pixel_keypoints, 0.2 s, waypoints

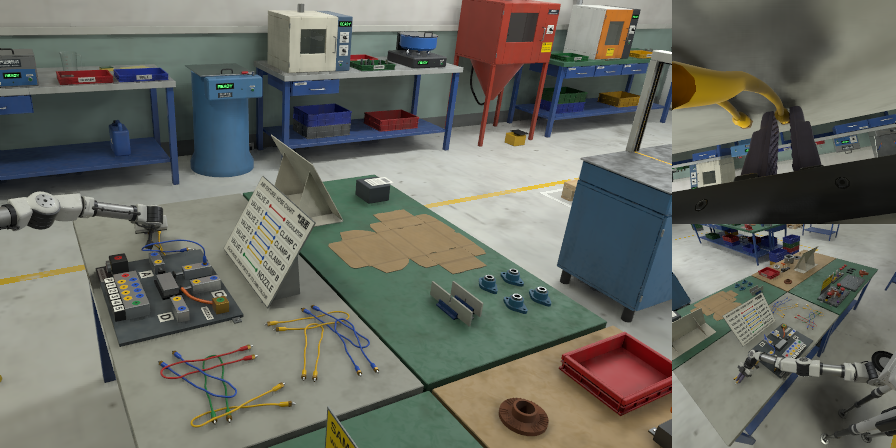R -703 25 2175, -36 23 91, -91 13 -39, 13. Base. Camera 1003, 5 -90 -43

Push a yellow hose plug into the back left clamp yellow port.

R315482489315493489310494491 B500500500
